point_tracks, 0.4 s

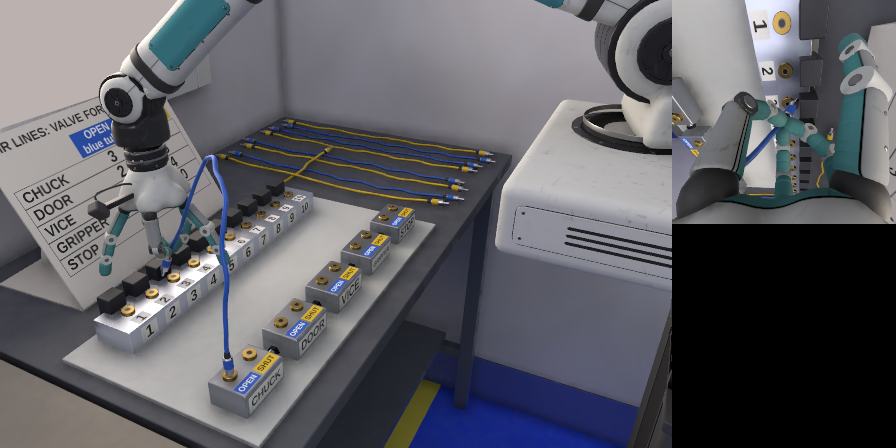R -263 47 938, 7 89 45, -6 -44 89, 1, tips 0 -8 133, 89 -29 145, 5 5 132, -7 8 133, -89 -29 145. Base. Camera 1442, -1 -88 -47
0: (151.6, 182.1, 0.884)
1: (165.8, 256.3, 0.928)
2: (168.4, 249.7, 0.947)
3: (0.000, -0.008, 0.133)
4: (0.089, -0.029, 0.145)
5: (0.005, 0.005, 0.132)
6: (-0.007, 0.008, 0.133)
7: (-0.089, -0.029, 0.145)
base: (0.000, 0.000, 0.000)

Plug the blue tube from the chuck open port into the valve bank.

0: (147.7, 180.2, 0.881)
1: (159.8, 254.4, 0.927)
2: (164.5, 248.0, 0.945)
3: (0.000, -0.003, 0.129)
4: (0.090, -0.029, 0.145)
5: (0.002, 0.003, 0.129)
6: (-0.003, 0.003, 0.129)
base: (0.000, 0.000, -0.001)
